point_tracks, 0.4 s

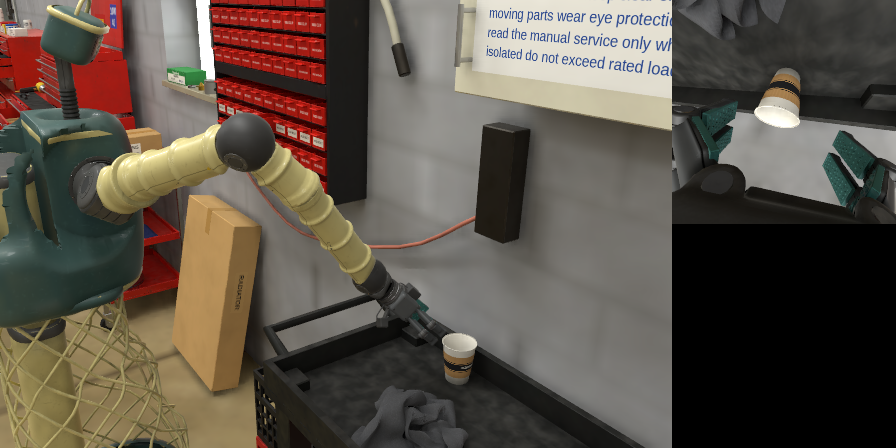R 244 263 1603, 70 59 39, -22 -34 91, 112. Camera 981, 0 -93 -36
0: (398.5, 299.5, 1.556)
1: (438.9, 338.0, 1.543)
2: (420.7, 312.8, 1.664)

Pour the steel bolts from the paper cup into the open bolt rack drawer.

0: (403.5, 310.4, 1.566)
1: (445.8, 346.5, 1.551)
2: (427.1, 320.7, 1.672)
